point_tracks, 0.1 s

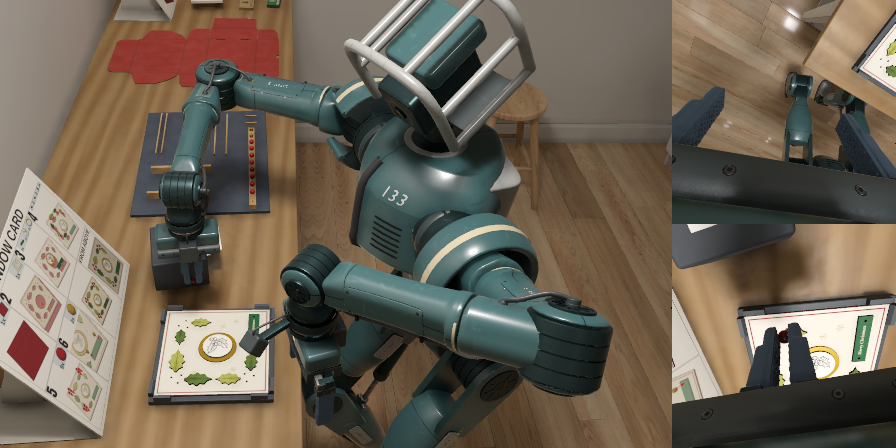R -272 99 1372, -3 75 66, 98 -10 17, 10. L -37 221 1011, -4 76 65, -33 -62 71, 110. Base. Camera 1084, 4 -76 -65
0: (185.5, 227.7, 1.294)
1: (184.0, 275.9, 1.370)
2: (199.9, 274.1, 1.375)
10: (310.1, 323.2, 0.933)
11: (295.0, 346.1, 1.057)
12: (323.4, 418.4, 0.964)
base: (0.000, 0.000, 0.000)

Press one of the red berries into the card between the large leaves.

0: (176.0, 255.1, 1.239)
1: (177.5, 304.1, 1.315)
2: (188.6, 302.7, 1.318)
10: (310.2, 323.0, 0.932)
11: (295.1, 345.8, 1.056)
12: (323.5, 418.2, 0.964)
